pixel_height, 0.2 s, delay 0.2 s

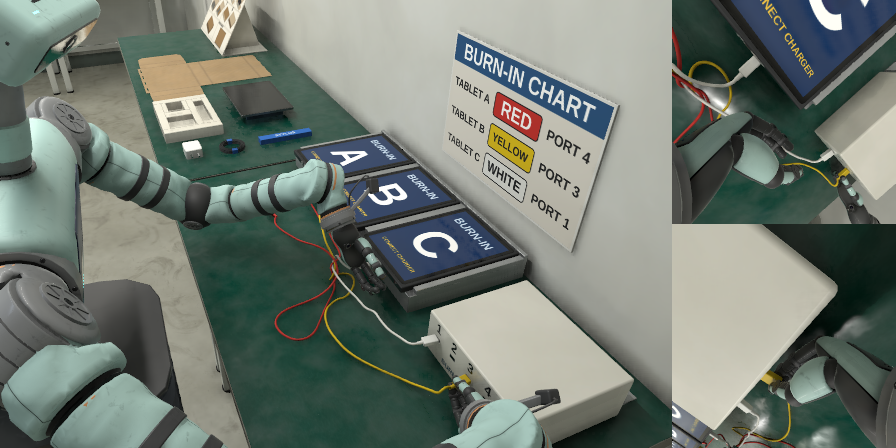R 185 674 533, -19 9 98, 2 100 -9, 0, tips 13 32 104, 18 46 106, 7 44 105. L 77 622 716, 52 15 -84, 1 -98 -17, 20, tips 12 -23 104, 18 -56 105, 4 -56 105. Base. Camera 720, 0 58 82, 100 0 0

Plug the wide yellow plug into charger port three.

R460382049501501500499t504531482i498476487m498490494 L379279098500500500499t500500500i501499501m500500500 B500500500
